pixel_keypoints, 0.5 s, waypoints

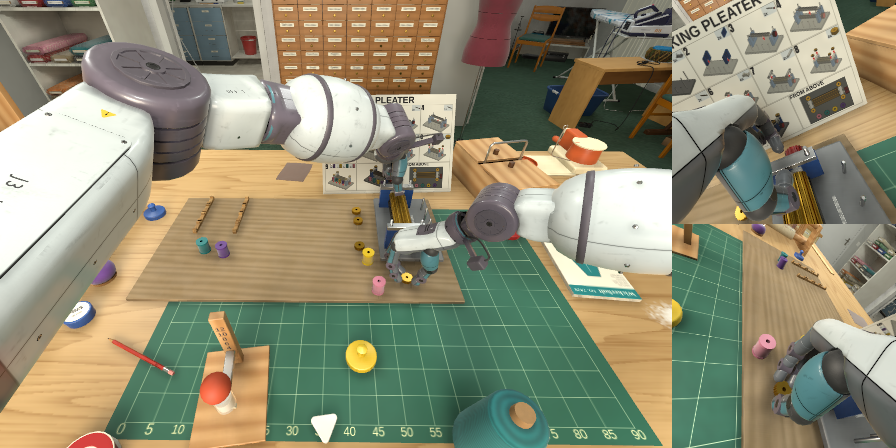R 167 119 700, 1 75 66, -87 -32 37, 18, tips 21 38 154, 34 76 154, 9 77 154. L 169 -105 863, 17 76 63, 5 63 -77, 16, tips 24 -33 133, 27 -82 135, 9 -56 85. Base. Head 0 41. Camera 583, 0 -75 -66

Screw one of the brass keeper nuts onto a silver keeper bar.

R580509477576569484567564476t501511497i499495498m500495498 L556377483559440488557432481t499499500i500499500m500501507 B500500500 E500501
